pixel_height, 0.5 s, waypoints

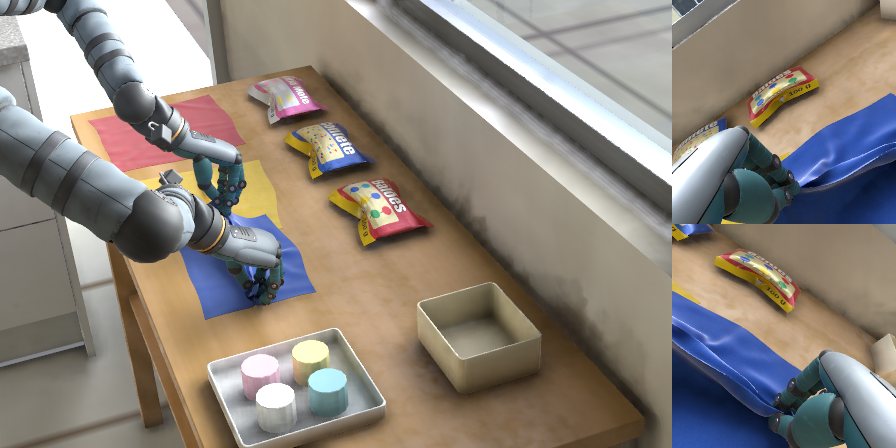R -175 924 1342, 0 99 12, 94 -4 34, 0, tips 16 38 125, 22 50 126, 5 48 125, -13 47 122, -28 49 109. L -231 877 1503, 7 99 -11, -95 3 -32, 0, tips 12 -45 123, 22 -46 124, 3 -49 125, -12 -47 122, -28 -49 110. Camera 940, -3 52 85, 100 6 0

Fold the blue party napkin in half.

R255273041499501501501t503532484i497482492m500493497r500501500l500500500 L225203068500500500501t506475487i497515493m502508496r500500500l500499500
